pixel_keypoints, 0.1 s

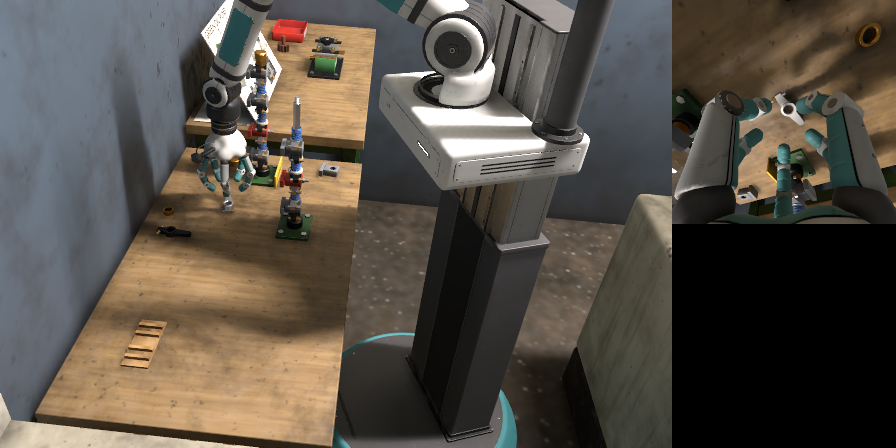R -269 -101 1549, -5 80 60, -7 -60 80, 57, tips 0 -36 146, 35 -11 146, 21 30 146, -22 30 146, -35 -11 147. Base. Camera 937, 6 -80 -60

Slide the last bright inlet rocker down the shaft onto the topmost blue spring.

R389380504390457502392430505t500500500i499500500m500500500r500499500l501500500 B500500500
